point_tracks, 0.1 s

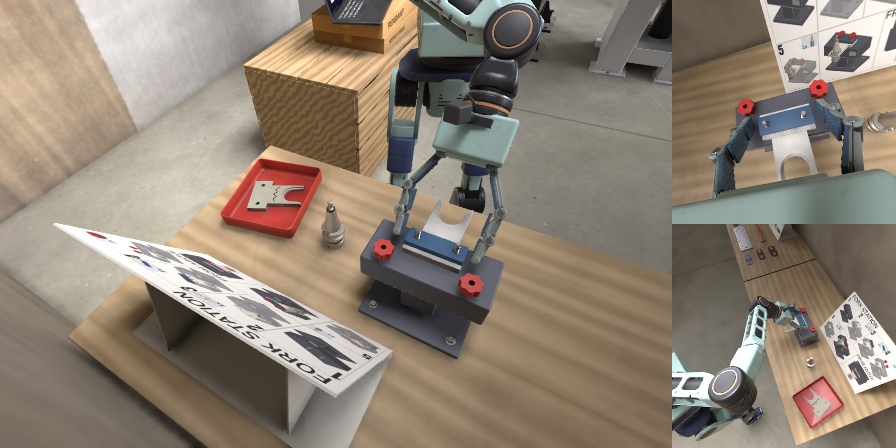R 150 22 514, -28 94 22, -86 -34 37, 103. Camera 579, -7 -65 -76
0: (465.5, 158.9, 0.488)
1: (478.8, 253.6, 0.492)
2: (397.7, 223.8, 0.537)

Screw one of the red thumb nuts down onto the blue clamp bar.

0: (466.3, 156.0, 0.484)
1: (479.7, 251.5, 0.488)
2: (397.9, 221.6, 0.533)
